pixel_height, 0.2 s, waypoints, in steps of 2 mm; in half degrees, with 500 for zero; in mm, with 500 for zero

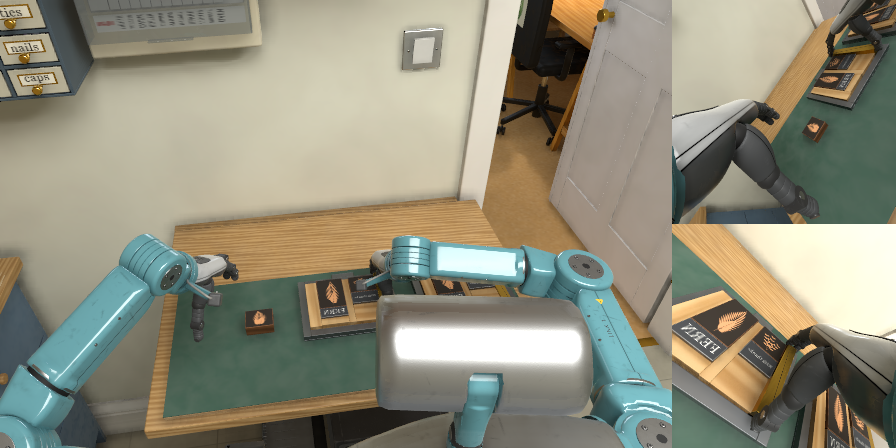R 76 805 759, -2 100 2, -15 -2 99, 96, tips 15 -18 120, 21 112 121, 4 111 123. L -228 694 630, 0 100 0, -23 0 -97, 96, tips 15 25 116, 21 -118 117, 5 -119 117. Camera 1729, -2 63 77, 100 3 0

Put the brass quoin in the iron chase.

R382291463499500502500t500525505i499478506m501489501 L216305517t500500500m500500499
